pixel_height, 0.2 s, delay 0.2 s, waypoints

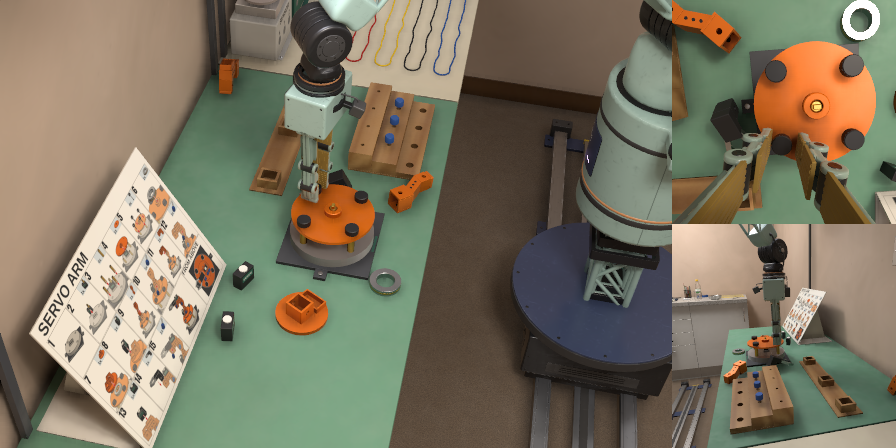R 5 1239 1354, -1 100 0, -41 -1 -91, 34. Base. Camera 1339, 3 71 71, 100 -4 0

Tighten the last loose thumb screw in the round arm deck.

R314182101501437500481 B500500500
